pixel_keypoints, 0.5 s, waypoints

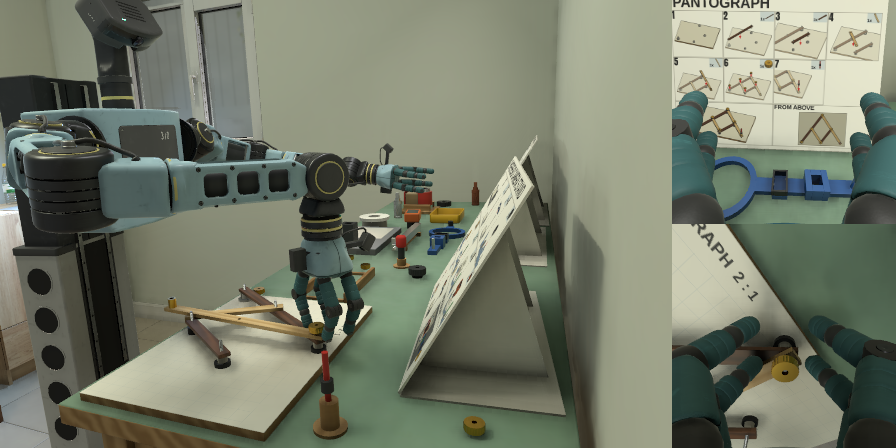R -12 148 723, 5 98 20, 56 13 -81, 36, tips 18 -26 131, 19 26 131, -19 26 131, -19 -27 131. L 246 -121 1340, 94 14 -32, -35 20 -91, 112, tips 19 66 131, 19 -66 131, -19 -66 131, -19 66 131. Base. Camera 326, -5 -98 -20

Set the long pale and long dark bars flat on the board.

R474529512460646478499642546i500500500m500500500r500500500 L546426500583438500591429500 B500500500
